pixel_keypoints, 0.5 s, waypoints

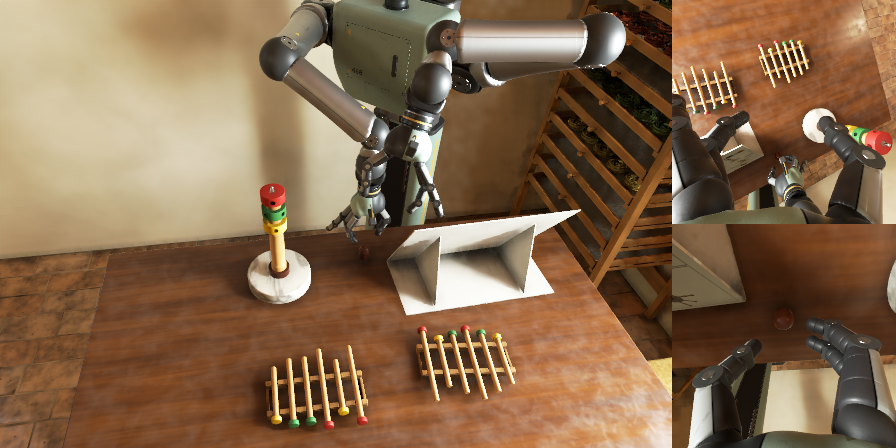R 82 23 1370, -2 73 68, -99 9 -13, 52, tips 0 -36 145, 23 33 146, 0 34 146, -23 98 133. L 107 -53 990, -31 91 29, -94 -34 6, 81, tips 0 51 145, 23 -102 129, 0 -48 146, -23 -103 129. Base. Camera 1036, 2 -73 -68

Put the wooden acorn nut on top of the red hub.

R531474516539521514517523515t500508499i500494500m500493500r500503497 L572375500527447500577473500t500500500i500501501m500500500r500501500 B499500500
